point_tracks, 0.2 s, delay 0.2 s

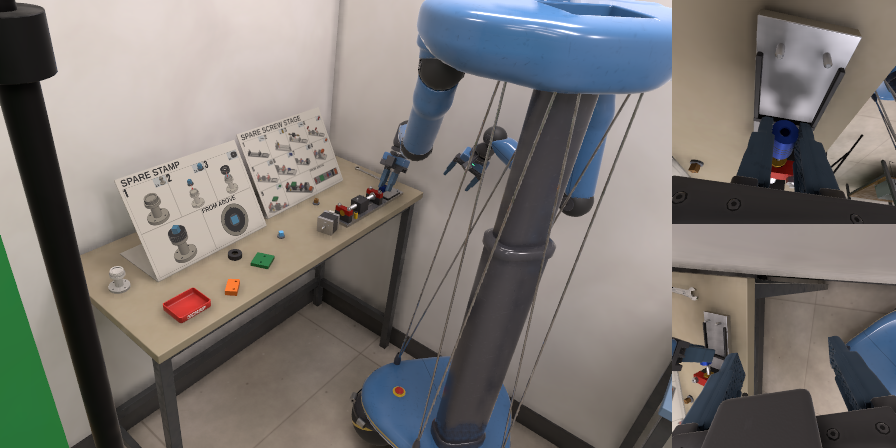R 433 -160 1813, -35 53 77, 79 60 -5, 84. L 186 -140 1921, -36 92 17, 76 39 -51, 23. Base. Camera 1782, 8 -85 -53
0: (476.0, 156.8, 1.720)
1: (445.1, 169.2, 1.816)
2: (468.7, 186.8, 1.810)
10: (396.5, 155.7, 1.901)
11: (389.0, 187.8, 1.910)
12: (379.7, 183.7, 1.932)
base: (0.000, 0.000, 0.000)

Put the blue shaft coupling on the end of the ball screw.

0: (476.0, 156.9, 1.720)
1: (445.2, 169.3, 1.816)
2: (468.7, 186.8, 1.811)
10: (396.2, 156.1, 1.900)
11: (386.4, 187.0, 1.916)
12: (382.1, 185.1, 1.926)
